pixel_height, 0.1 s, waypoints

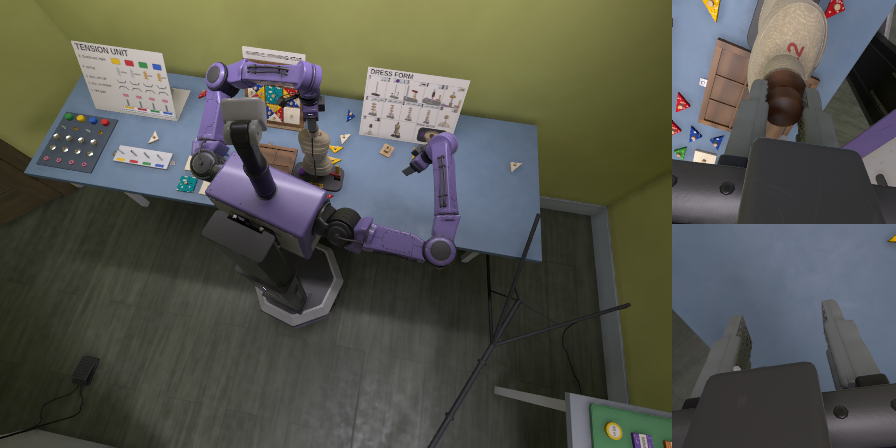R 275 1087 650, -26 94 22, 64 0 77, 57. L -87 953 738, 0 100 0, 4 0 -100, 26. Base. Camera 1331, -1 93 36, 100 1 0

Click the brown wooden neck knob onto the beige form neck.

R410165243 L312123376500577500490 B500500500
